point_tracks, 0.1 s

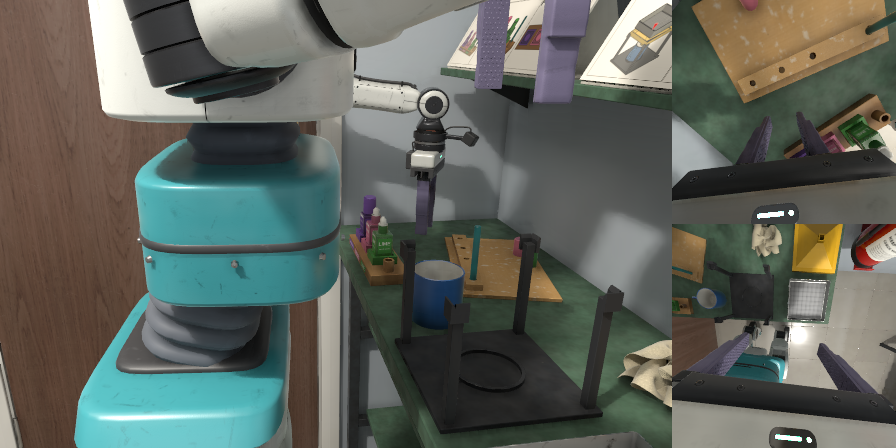R 149 -119 443, 0 95 32, 6 32 -95, 128. L 191 2 1163, -1 95 31, -36 29 -89, 46. Base. Camera 427, 1 -95 -32
0: (533.4, -84.9, 0.405)
1: (486.4, 74.4, 0.514)
2: (556.0, 85.8, 0.373)
10: (426.9, 169.6, 1.125)
11: (419.9, 228.4, 1.133)
12: (426.3, 219.6, 1.192)
base: (0.000, 0.000, 0.000)

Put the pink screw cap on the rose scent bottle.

0: (533.6, -85.3, 0.405)
1: (486.5, 74.1, 0.513)
2: (556.1, 85.5, 0.373)
10: (429.5, 174.4, 1.126)
11: (422.8, 233.2, 1.134)
12: (429.1, 224.0, 1.193)
